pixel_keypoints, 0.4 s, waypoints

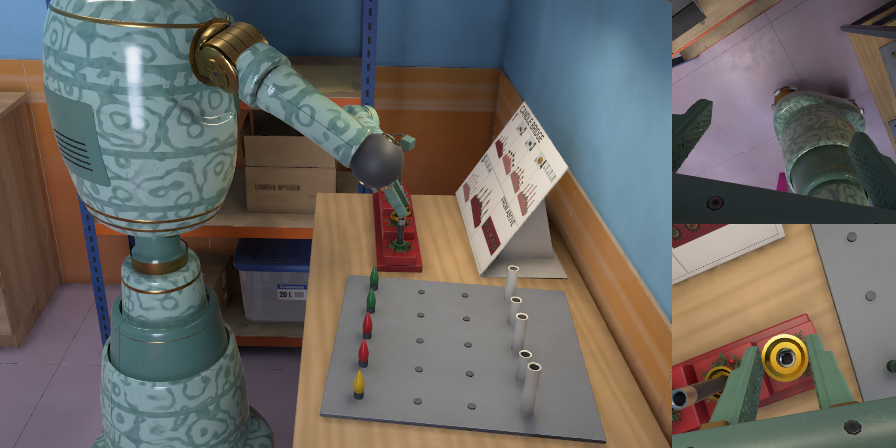R 143 -37 1591, 48 81 33, -18 46 -87, 35. L -306 -320 1969, -2 89 46, 72 33 -60, 110. Base. Camera 849, 1 -88 -47

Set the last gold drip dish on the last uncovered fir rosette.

R538413505564475503563489507 L383254500
